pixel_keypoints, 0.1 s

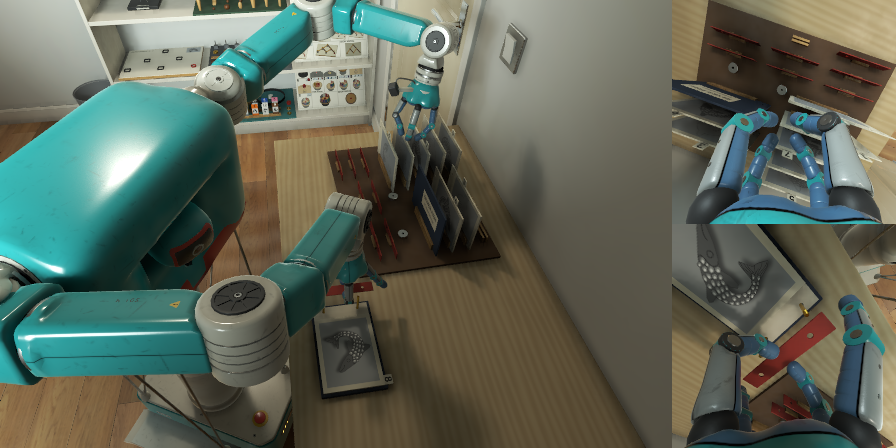R 17 132 855, -1 68 73, -14 -73 67, 17, tips 0 -16 112, 76 0 121, 0 14 112, -80 0 120. L 177 -217 1009, -20 80 57, -94 -31 11, 23, tips 0 18 123, 18 0 123, 0 -18 123, -19 0 123. Base. Camera 1549, 0 -67 -74

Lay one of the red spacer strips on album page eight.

R509540500508602506506588494t500507496i500500500m500490494r496500497 L587274534566339545585348539t500500500i500500500m500500500r500500500 B500500500
